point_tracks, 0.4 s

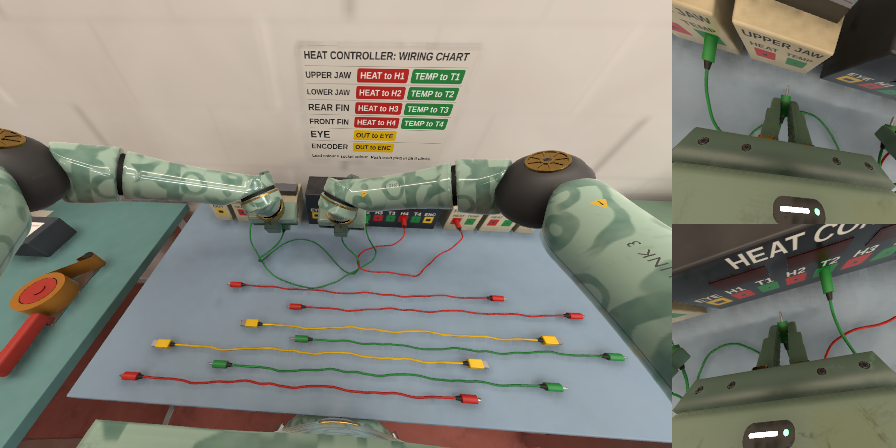R 19 13 634, 4 30 95, 100 7 -6, 12. L -149 4 642, 2 31 95, 100 0 -3, 12. Base. Camera 535, 0 -68 -73
0: (340.9, 212.9, 0.520)
1: (336.0, 227.1, 0.635)
2: (347.3, 227.9, 0.633)
10: (270.5, 209.1, 0.528)
11: (288.5, 224.5, 0.641)
12: (277.4, 224.4, 0.642)
base: (0.000, 0.000, 0.000)

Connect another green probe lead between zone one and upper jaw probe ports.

0: (340.6, 214.6, 0.531)
1: (337.1, 228.4, 0.646)
2: (344.0, 228.6, 0.645)
10: (272.7, 211.4, 0.538)
11: (288.5, 226.1, 0.651)
12: (281.7, 225.9, 0.652)
